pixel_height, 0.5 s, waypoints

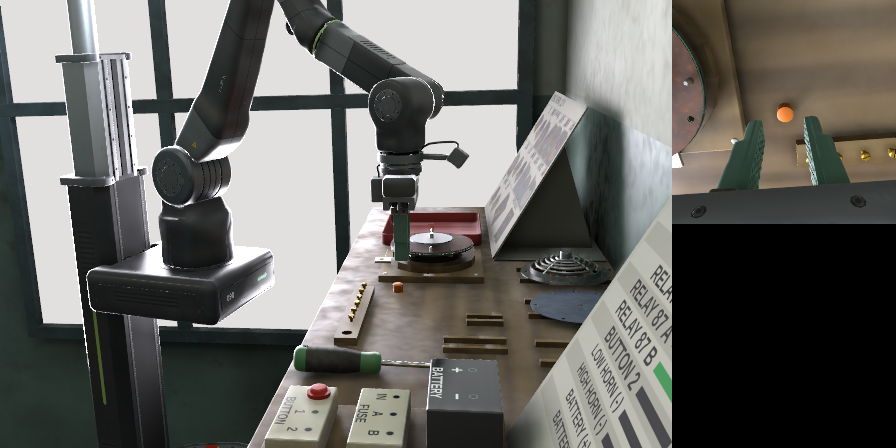R 91 310 1120, 0 100 0, -16 0 -99, 30. Base. Camera 378, -1 23 97, 100 4 0

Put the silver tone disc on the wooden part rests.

R424222087500500500550 B500500500
